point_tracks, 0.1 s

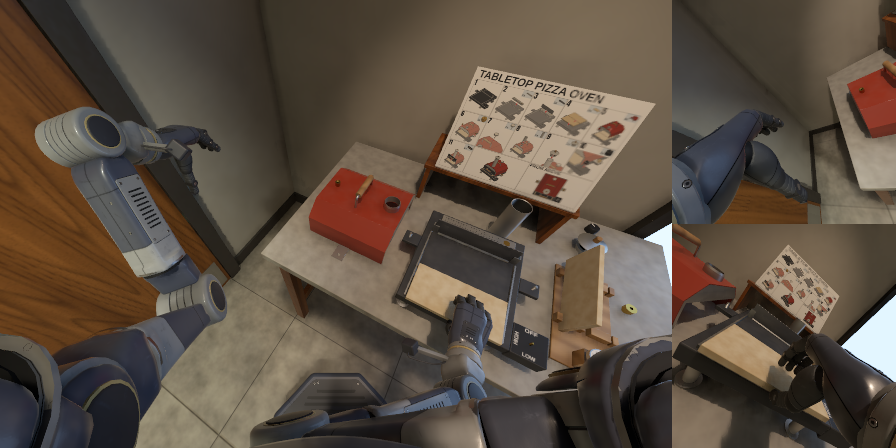R 297 222 641, 25 15 96, 43 -90 3, 38, tips 14 18 125, 21 71 125, 4 71 125, -12 72 122, -28 73 109. L -294 -127 574, 4 42 91, -17 90 -41, 96, tips 15 12 123, 21 -106 124, 4 -106 125, -13 -107 122, -28 -104 102. Base. Head 0 53. Camera 762, 0 -60 -80
0: (465.4, 322.4, 0.526)
1: (449.2, 322.5, 0.640)
2: (458.8, 301.2, 0.641)
3: (0.014, 0.018, 0.125)
4: (0.021, 0.071, 0.125)
5: (0.004, 0.071, 0.125)
6: (-0.012, 0.072, 0.122)
7: (-0.028, 0.073, 0.109)
10: (170.3, 125.5, 0.465)
11: (193.2, 188.3, 0.550)
12: (212.9, 146.3, 0.598)
13: (0.015, 0.012, 0.123)
14: (0.021, -0.106, 0.124)
15: (0.004, -0.106, 0.125)
16: (-0.013, -0.107, 0.122)
17: (-0.028, -0.104, 0.102)
base: (0.000, 0.000, 0.000)
head: (0.001, 0.932)

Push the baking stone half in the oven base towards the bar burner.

0: (467.2, 312.3, 0.539)
1: (451.1, 314.7, 0.652)
2: (459.1, 296.4, 0.655)
3: (0.015, 0.026, 0.124)
7: (-0.028, 0.074, 0.109)
10: (170.1, 125.6, 0.465)
11: (193.0, 188.4, 0.550)
12: (212.7, 146.5, 0.598)
head: (0.003, 0.931)
